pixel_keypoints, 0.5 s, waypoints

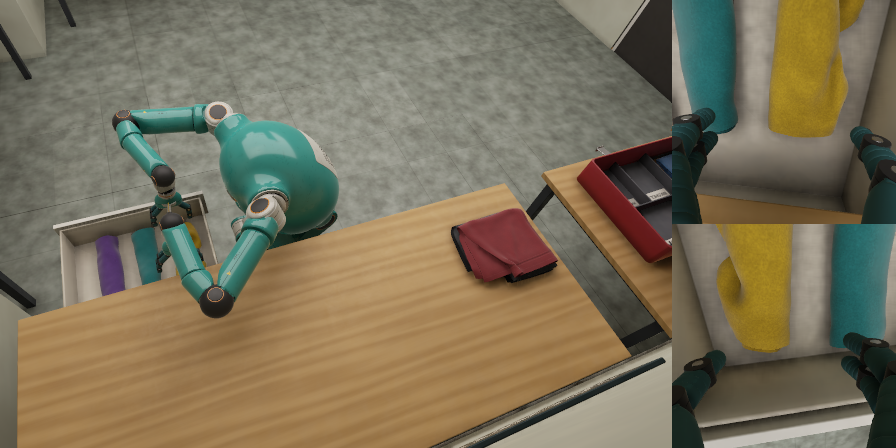R -610 -22 1597, -18 57 80, -93 17 -33, 106, tips 0 -62 145, 12 60 147, -12 61 146. L -545 135 1501, -18 57 80, 92 -18 34, 122, tips 0 70 146, 12 -69 147, -12 -69 147. Base. Camera 2130, 8 -55 -83

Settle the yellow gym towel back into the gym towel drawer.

R337472531362494529326506533t500500500i500500500m500500500 L346540533370558528333571537t500500500i500500500m500500500 B500500500
